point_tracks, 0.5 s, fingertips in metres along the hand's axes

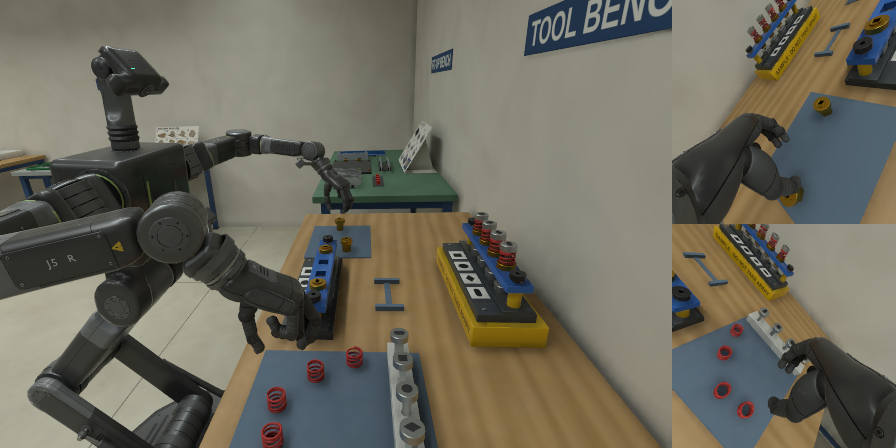R -80 168 530, 4 94 35, 97 -11 20, 44, tips 15 17 124, 24 76 125, 7 76 125, -10 41 67, -21 40 59. L 5 -59 1328, 4 94 34, -83 -16 54, 52, tips 15 -13 124, 24 -81 125, 6 -80 125, -9 -40 66, -21 -39 59. Base. Camera 1359, -4 -94 -35
0: (270.7, 264.7, 0.488)
1: (256.4, 343.6, 0.524)
2: (301.1, 335.8, 0.536)
3 thumb: (0.015, 0.017, 0.124)
4 index: (0.024, 0.076, 0.125)
5 middle: (0.007, 0.076, 0.125)
6 ring: (-0.010, 0.041, 0.067)
7 little: (-0.021, 0.040, 0.059)
10: (334.8, 173.9, 1.287)
11: (328.1, 205.3, 1.348)
12: (344.7, 208.0, 1.309)
13 thumb: (0.015, -0.013, 0.124)
14 index: (0.024, -0.081, 0.125)
15 middle: (0.006, -0.080, 0.125)
16 ring: (-0.009, -0.040, 0.066)
17 little: (-0.021, -0.039, 0.059)
base: (0.000, 0.000, 0.000)

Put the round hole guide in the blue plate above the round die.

0: (270.8, 264.5, 0.489)
1: (256.4, 343.3, 0.524)
2: (301.0, 335.6, 0.537)
3 thumb: (0.016, 0.017, 0.124)
5 middle: (0.007, 0.077, 0.125)
10: (337.0, 179.0, 1.354)
11: (330.5, 208.7, 1.415)
12: (346.3, 211.4, 1.376)
16 ring: (-0.010, -0.040, 0.066)
17 little: (-0.021, -0.039, 0.060)
